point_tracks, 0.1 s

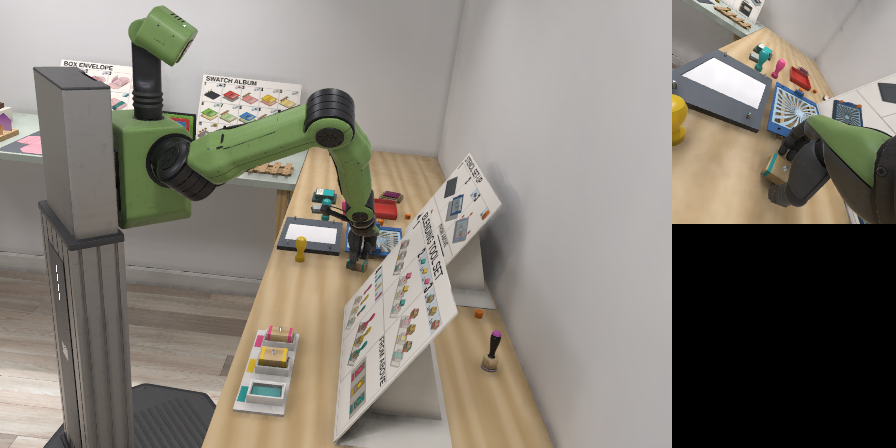R 54 94 1477, -11 92 38, 33 -33 88, 45, tips 15 17 124, 24 77 125, 6 77 125, -10 40 66. Base. Camera 675, 10 -92 -39
0: (361.6, 216.4, 1.431)
1: (352.0, 264.2, 1.449)
2: (359.5, 254.5, 1.506)
3: (0.015, 0.017, 0.124)
4: (0.024, 0.077, 0.125)
5: (0.006, 0.077, 0.125)
6: (-0.010, 0.040, 0.066)
base: (0.000, 0.000, 0.000)

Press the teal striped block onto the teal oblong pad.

0: (361.6, 216.3, 1.432)
1: (352.3, 263.8, 1.451)
2: (359.2, 254.9, 1.504)
3: (0.015, 0.022, 0.124)
4: (0.024, 0.073, 0.125)
5: (0.006, 0.073, 0.125)
6: (-0.010, 0.041, 0.066)
